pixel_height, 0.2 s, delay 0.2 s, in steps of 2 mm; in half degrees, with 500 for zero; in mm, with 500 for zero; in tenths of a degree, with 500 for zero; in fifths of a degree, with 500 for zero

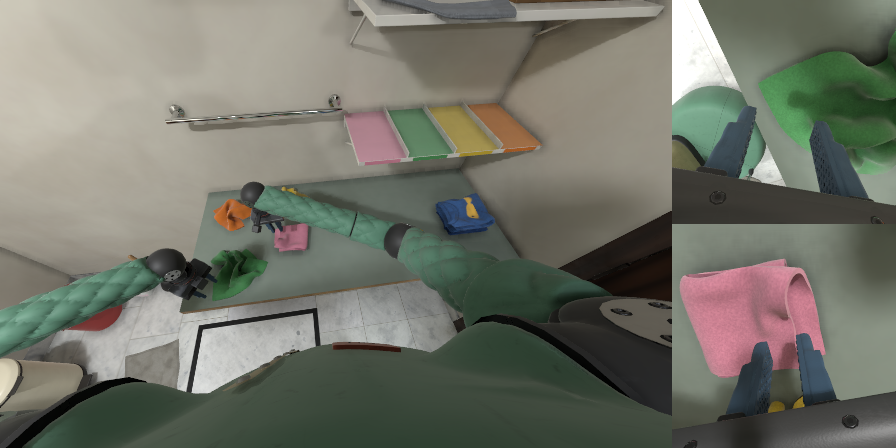R -235 756 509, 14 99 2, -98 14 -11, 22. L -434 755 265, 5 100 6, 39 -7 92, 46. Base. Head -9 54. Camera 1603, 1 82 58, 100 -1 0

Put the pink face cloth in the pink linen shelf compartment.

R288227425496500524500 L207287424 B500500500 E500499
